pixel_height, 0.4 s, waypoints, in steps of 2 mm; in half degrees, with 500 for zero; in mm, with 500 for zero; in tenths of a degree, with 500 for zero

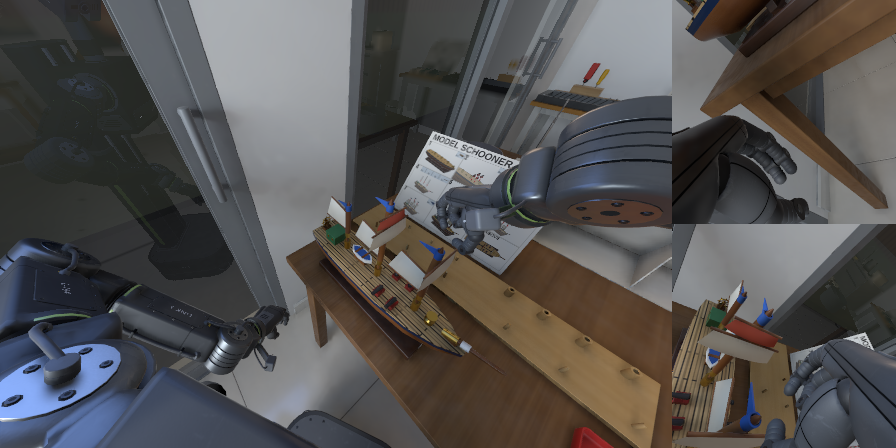R 177 257 238, 2 100 1, -14 -1 99, 14, tips 14 21 90, 14 58 92, 5 37 62, -8 34 55, -18 33 50. L -155 634 246, 3 100 8, -36 9 -93, 21, tips 13 -23 105, 19 -57 105, 5 -56 105, -8 -34 55, -18 -32 50. Base. Camera 1316, 0 69 72, 100 0 0

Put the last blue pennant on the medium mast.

R476181580500500500500t500500500i500500500m500500500l500499501 L279327341500500500501t499500500m500500500r500500500l500500500 B500500500
